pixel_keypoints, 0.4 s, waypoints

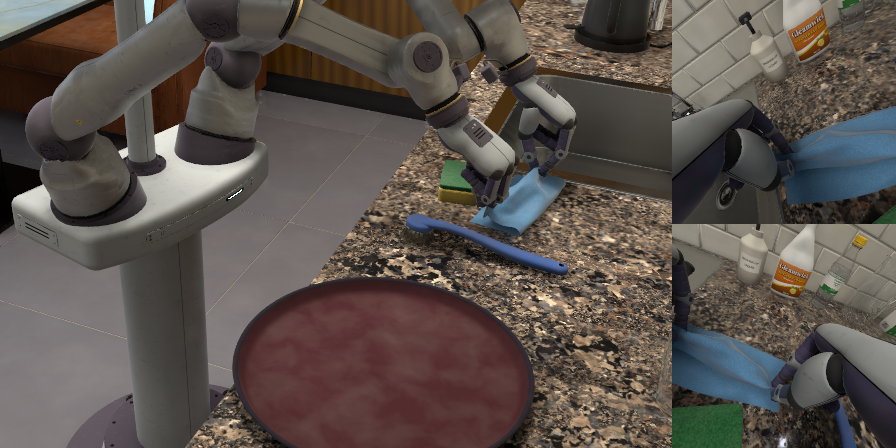R 235 -36 1357, 8 76 65, 76 38 -53, 0, tips 16 41 138, 23 54 138, 6 32 82, -11 28 70. L 341 -96 1471, -9 90 44, -94 -22 27, 0, tips 18 -45 135, 23 -60 136, 6 -32 79, -11 -28 71. Camera 694, 4 -86 -51

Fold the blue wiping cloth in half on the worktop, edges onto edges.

R670364487661457488673464487t501514496i499489496m500499497r500500500 L720318499699417499711422499t500487495i499514494m500501500r500500500
